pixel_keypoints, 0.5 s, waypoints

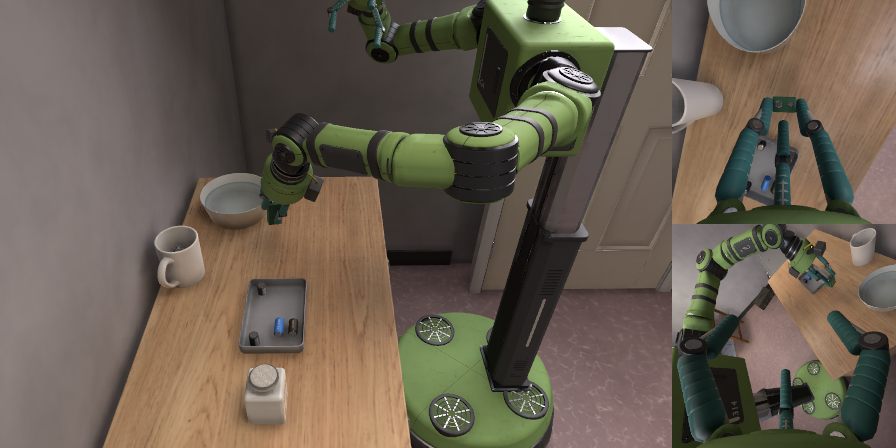R 47 -391 1015, -11 91 -40, -98 -3 21, 102. L -115 -30 974, -25 43 87, 70 -54 47, 30. Camera 715, 0 -77 -63

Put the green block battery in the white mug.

R528147500553206500493211500 L357409472344480438328491425
